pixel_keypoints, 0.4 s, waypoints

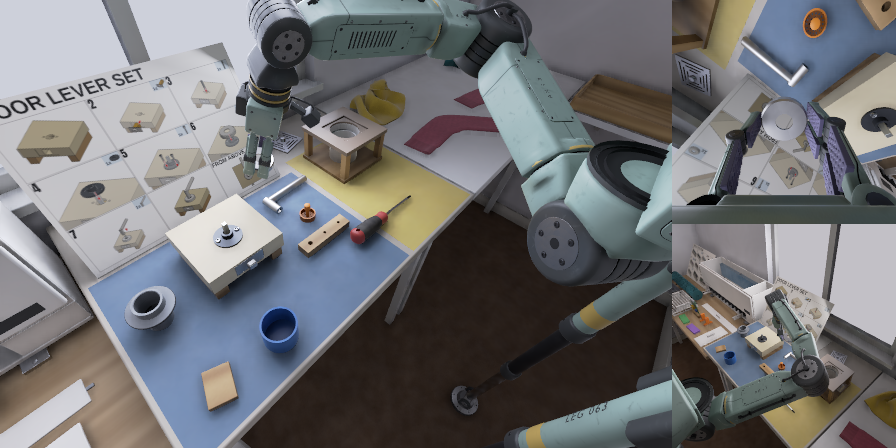R -145 -131 599, -30 47 83, -8 85 -52, 56. Base. Camera 504, 4 -67 -75

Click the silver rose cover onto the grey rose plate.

R370375344393448363387490344 B500500500
